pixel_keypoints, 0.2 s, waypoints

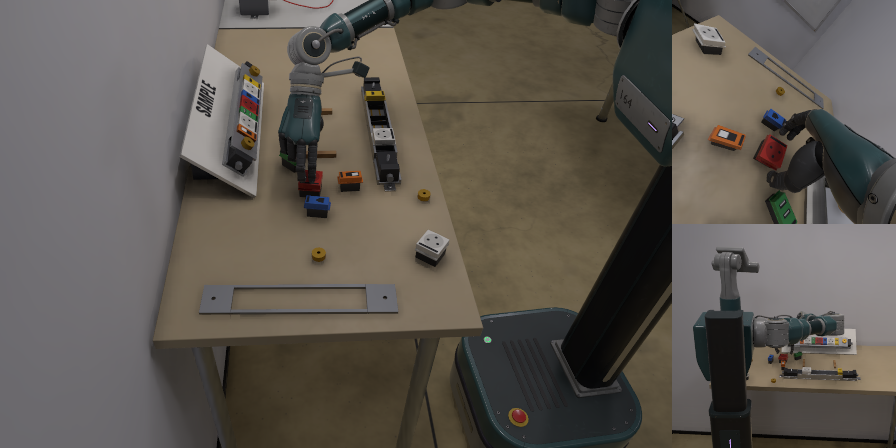R -52 -118 1085, -2 71 70, -11 69 -71, 60, tips 15 10 124, 24 84 125, 6 84 125, -10 40 66, -22 40 59. Base. Camera 744, 2 -71 -70

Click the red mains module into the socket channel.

R472340499t500500500i500500500m500500500r500500500l500500499 B500500500
